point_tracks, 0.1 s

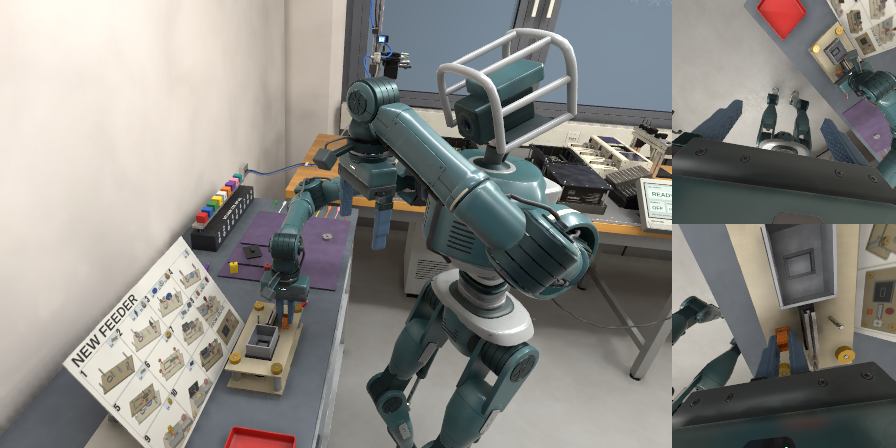R -126 234 1073, -5 88 48, -99 -11 10, 13. L 43 1 724, -5 87 48, -41 -46 79, 110. Base. Camera 824, 5 -87 -48
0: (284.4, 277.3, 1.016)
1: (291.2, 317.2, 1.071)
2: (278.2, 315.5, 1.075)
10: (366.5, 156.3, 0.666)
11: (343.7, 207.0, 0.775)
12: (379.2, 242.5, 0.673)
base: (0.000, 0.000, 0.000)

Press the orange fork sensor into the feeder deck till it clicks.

0: (284.4, 278.3, 1.018)
1: (288.6, 317.8, 1.074)
2: (280.8, 316.7, 1.076)
10: (366.4, 156.4, 0.666)
11: (343.7, 207.2, 0.775)
12: (379.2, 242.6, 0.673)
